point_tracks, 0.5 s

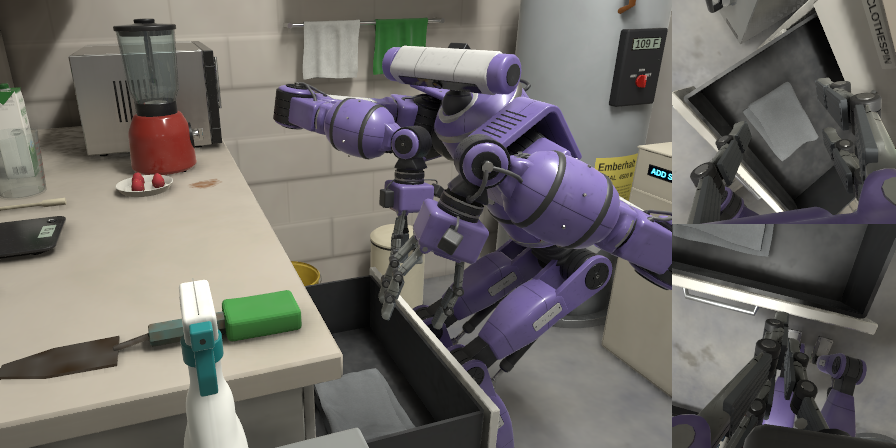R 152 70 1202, -2 97 24, -30 -24 92, 4. L 121 130 849, -35 89 29, -94 -33 -11, 76. Camera 1327, -2 -93 -38
0: (406.9, 201.5, 1.173)
1: (406.2, 256.3, 1.191)
2: (401.6, 253.1, 1.214)
10: (444.0, 238.7, 0.814)
11: (384.2, 296.9, 0.844)
12: (441.2, 316.2, 0.854)

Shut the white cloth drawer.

0: (431.1, 232.5, 1.200)
1: (425.9, 283.4, 1.233)
2: (421.9, 279.5, 1.251)
10: (460.8, 190.1, 0.759)
11: (397.5, 257.9, 0.766)
12: (455.5, 277.2, 0.793)
